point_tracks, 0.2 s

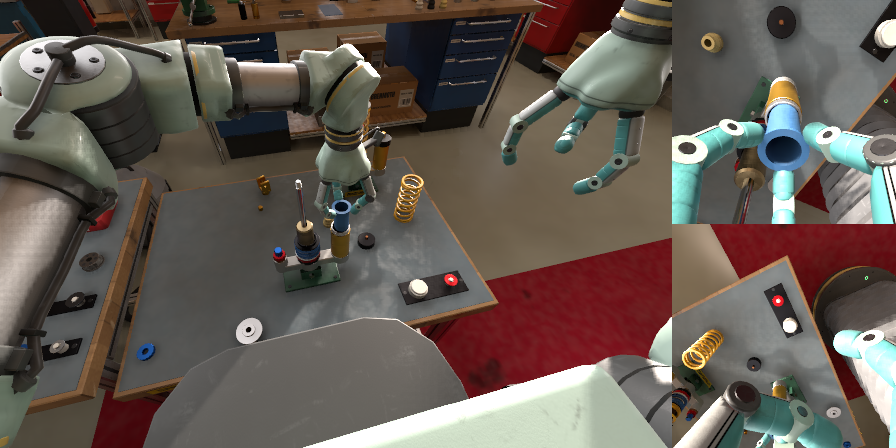R 298 -88 381, 0 64 77, -66 58 -48, 71, tips 0 29 103, 44 25 147, -44 26 146. L 12 -37 558, 0 64 77, 96 22 -18, 36, tips 0 25 146, 22 -13 146, -23 -14 146. Base. Head -13 50. Camera 1366, 0 -64 -77
0: (619.8, 65.2, 0.289)
1: (560.4, 144.6, 0.403)
2: (541.0, 175.5, 0.359)
3: (0.000, 0.029, 0.103)
4: (0.044, 0.025, 0.147)
5: (-0.044, 0.026, 0.146)
10: (342.2, 155.2, 0.466)
11: (354.4, 207.4, 0.553)
12: (327.7, 201.6, 0.563)
13: (0.000, 0.025, 0.146)
14: (0.022, -0.013, 0.146)
15: (-0.023, -0.014, 0.146)
base: (0.000, 0.000, 0.000)
head: (-0.231, 0.872)

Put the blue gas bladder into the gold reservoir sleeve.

0: (619.6, 65.2, 0.289)
1: (560.3, 144.5, 0.403)
2: (540.9, 175.5, 0.360)
4: (0.045, 0.026, 0.146)
5: (-0.045, 0.026, 0.146)
10: (342.2, 155.6, 0.467)
11: (350.9, 206.9, 0.555)
12: (331.2, 202.6, 0.563)
13: (0.000, 0.022, 0.145)
14: (0.018, -0.011, 0.145)
15: (-0.019, -0.011, 0.145)
